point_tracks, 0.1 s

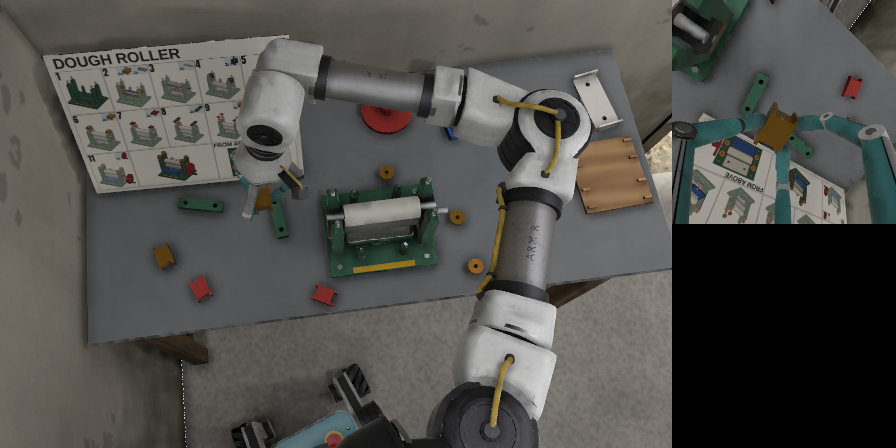R -136 -44 1073, -18 35 92, -96 16 -24, 32, tips 0 -28 201, 17 9 200, -18 9 199. Base. Camera 1179, 0 -31 -95
0: (260.7, 167.8, 0.962)
1: (271.0, 195.4, 1.079)
2: (241.1, 199.9, 1.066)
3: (0.000, -0.028, 0.201)
4: (0.017, 0.009, 0.200)
5: (-0.018, 0.009, 0.199)
base: (0.000, 0.000, 0.000)

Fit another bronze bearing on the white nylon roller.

0: (304.7, 159.0, 0.936)
1: (307.3, 189.5, 1.051)
2: (285.5, 192.5, 1.042)
3: (0.000, -0.006, 0.195)
4: (0.014, -0.005, 0.197)
5: (-0.015, -0.006, 0.196)
